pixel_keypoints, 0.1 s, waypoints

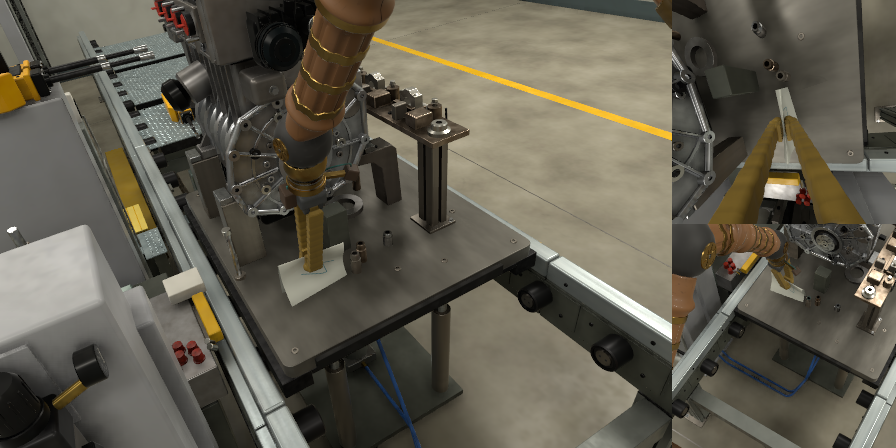R -53 71 1016, 0 65 76, 45 68 -58, 1. Camera 1327, -12 -81 -58

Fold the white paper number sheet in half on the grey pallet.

R472493498473544497475552501
